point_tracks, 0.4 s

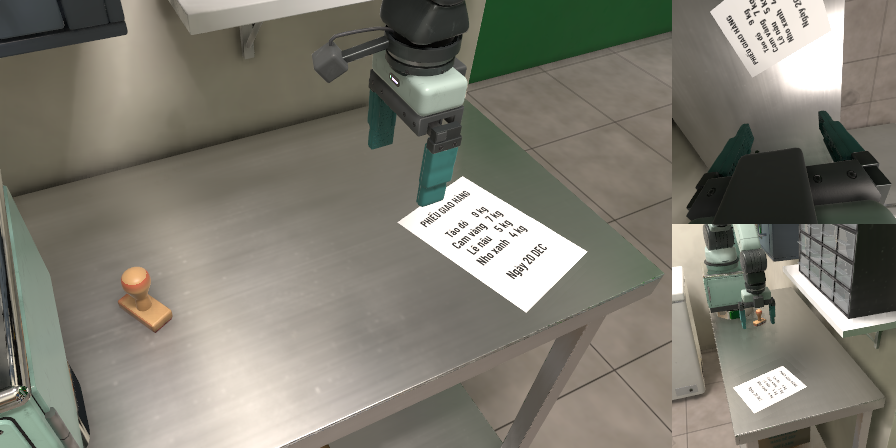R 74 -66 630, -3 71 71, 44 64 -63, 94. Camera 572, 3 -71 -71
0: (418.1, 61.1, 0.546)
1: (378.1, 133.0, 0.666)
2: (432.9, 194.4, 0.595)

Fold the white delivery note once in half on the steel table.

0: (443.0, 71.6, 0.566)
1: (397.3, 140.3, 0.686)
2: (458.0, 198.6, 0.617)
